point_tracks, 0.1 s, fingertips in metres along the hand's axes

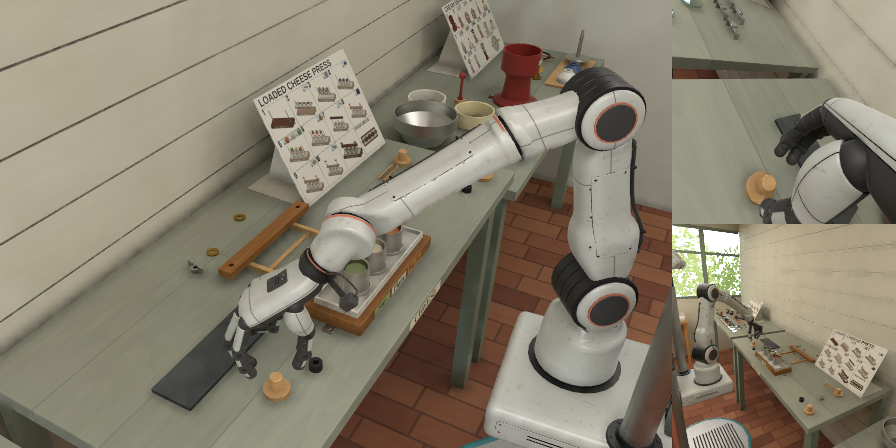R -107 240 1170, 0 83 56, -99 6 -8, 60, tips 22 26 177, 34 107 178, 9 107 178, -14 57 94, -30 55 85. Camera 1772, 0 -83 -56
0: (269.2, 308.6, 1.103)
1: (296.3, 359.2, 1.174)
2: (249.9, 362.8, 1.167)
3 thumb: (0.022, 0.026, 0.177)
4 index: (0.034, 0.107, 0.178)
5 middle: (0.009, 0.107, 0.178)
6 ring: (-0.014, 0.057, 0.094)
7 little: (-0.030, 0.055, 0.085)

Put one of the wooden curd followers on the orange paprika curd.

0: (269.2, 308.1, 1.104)
1: (296.3, 358.7, 1.174)
2: (250.0, 362.3, 1.168)
7 little: (-0.030, 0.056, 0.084)
